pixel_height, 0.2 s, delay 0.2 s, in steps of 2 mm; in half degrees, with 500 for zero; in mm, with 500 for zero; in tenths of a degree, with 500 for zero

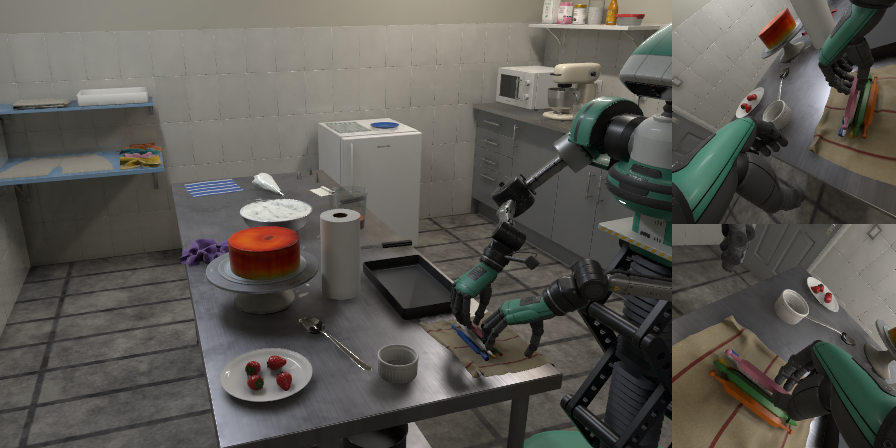R 317 702 1245, 0 100 0, -90 0 -43, 8, tips 15 36 125, 21 59 126, 4 58 126, -12 55 122, -28 56 109. L 349 649 1051, -13 99 5, 91 14 -39, 60, tips 15 -10 124, 21 -84 125, 4 -85 125, -13 -85 121, -28 -87 109. Base. Camera 1594, 0 34 94, 100 1 0

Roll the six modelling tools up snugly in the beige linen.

R472322444500500500492t500507498i499494498m501498499r500498499l500499500 L509345472500500500499t500500500i500500500m500500500r500500500l500501500 B500500500
